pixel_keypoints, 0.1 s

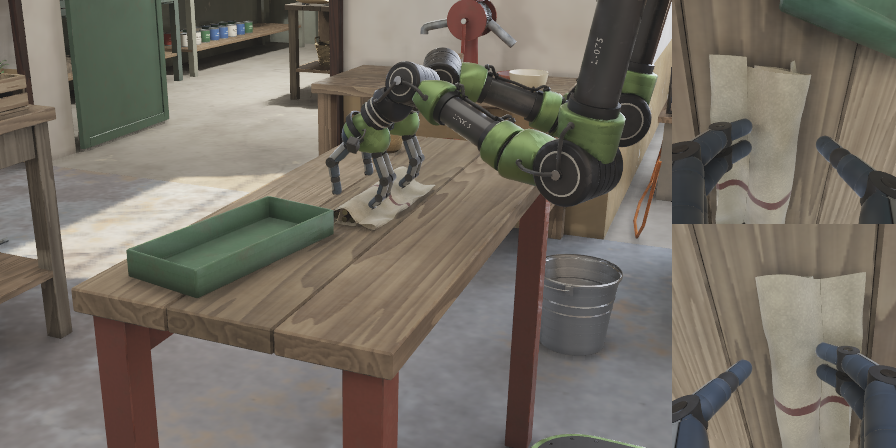R 103 -102 1726, -14 91 39, 89 29 -36, 62, tips 0 -40 146, 12 39 147, -12 39 147. L 39 -58 1598, -14 91 40, -89 -29 35, 62, tips 0 40 145, 12 -39 147, -12 -39 147. Base. Camera 511, -1 -94 -33

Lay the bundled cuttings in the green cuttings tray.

R554346506530426505570438502t500500500i500500500m500500500 L524369506498455504540468501t500499500i500499500m500500500 B500500500
